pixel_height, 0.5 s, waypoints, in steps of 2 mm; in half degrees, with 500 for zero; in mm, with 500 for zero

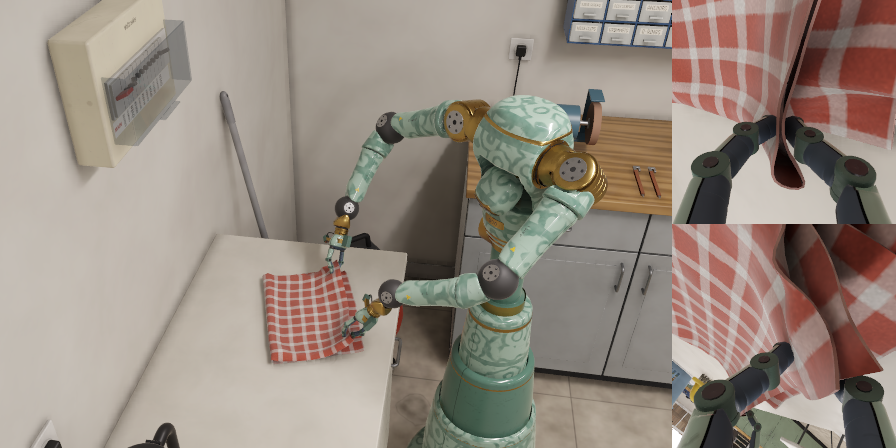R -20 1223 1500, -24 75 -61, 71 56 42, 0, tips 0 0 96, 0 9 99. L 20 1222 1252, -59 80 6, 81 59 4, 0, tips 0 4 99, 0 -6 99. Camera 2169, 0 58 81, 100 1 0

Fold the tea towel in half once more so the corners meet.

R335272466498499509500t500519487i500467476 L353336467499499505500t500476483i500532476
